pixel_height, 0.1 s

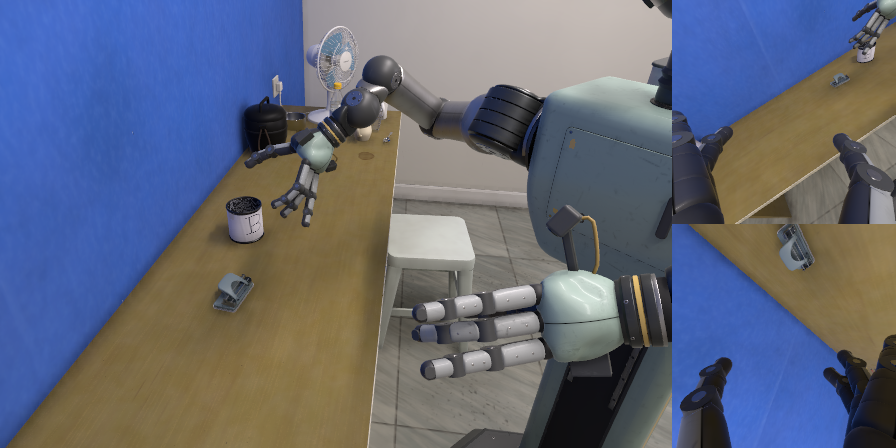R -129 429 860, -76 59 -26, 56 40 -73, 123, tips 0 -71 145, 23 104 128, 0 69 147, -23 54 146. L 121 332 366, -84 40 36, 53 43 73, 116, tips 0 67 145, 23 -103 129, 0 -67 146, -23 -103 129. Camera 724, 0 52 86, 100 -1 0

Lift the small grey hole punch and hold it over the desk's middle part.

R267206246494515495499t500501500i500500500m500500500r500500500 L454319392500500500501t500500500i500499500m500500500r500499500
